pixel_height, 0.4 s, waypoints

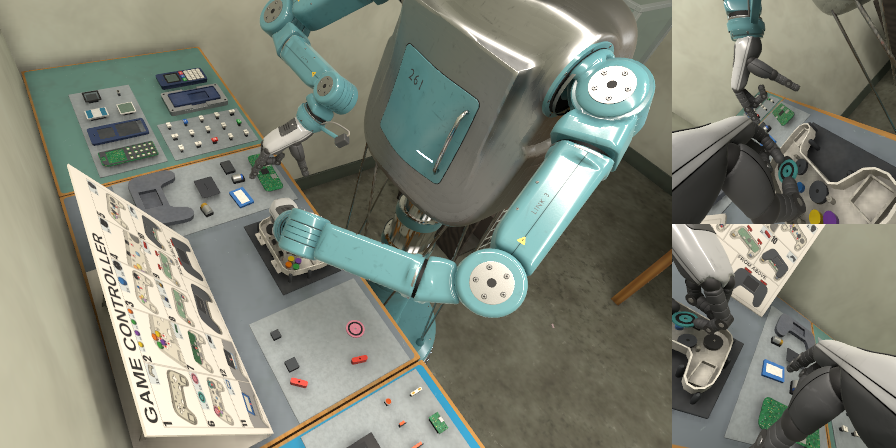R -22 687 718, 0 100 -1, -97 0 -23, 72, tips 15 -12 123, 15 105 124, 6 44 74. L 1 714 564, -5 99 15, 36 16 -92, 12, tips 17 -27 106, 17 -65 108, 6 -44 68. Base. Camera 756, 12 76 64, 99 -15 0

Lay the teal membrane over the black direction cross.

R278172069t500500500i500500500m500500500 L270224033501499502497t500499499i500503499m500500500 B500500500
